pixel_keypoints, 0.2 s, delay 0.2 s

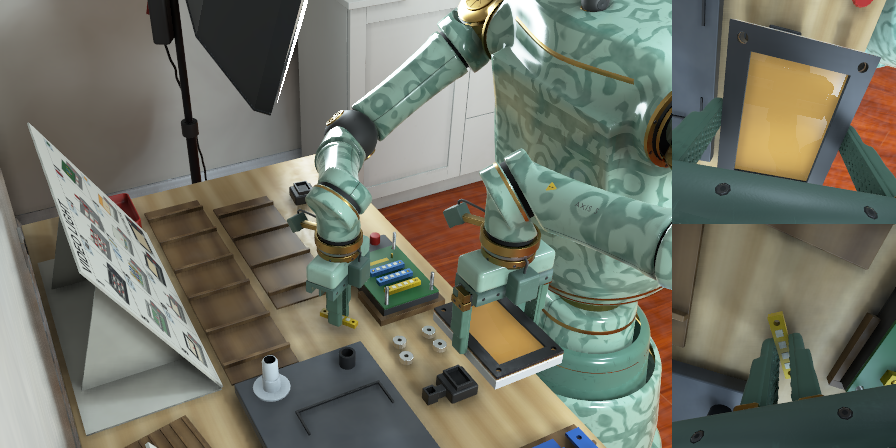R 4 138 1204, 0 83 56, 50 -49 72, 11. L 204 133 995, 1 83 56, 90 -25 36, 99. Base. Camera 825, -1 -82 -57

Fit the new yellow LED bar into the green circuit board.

R512468489511575490511558490 L669541500692635497623673502 B500500500
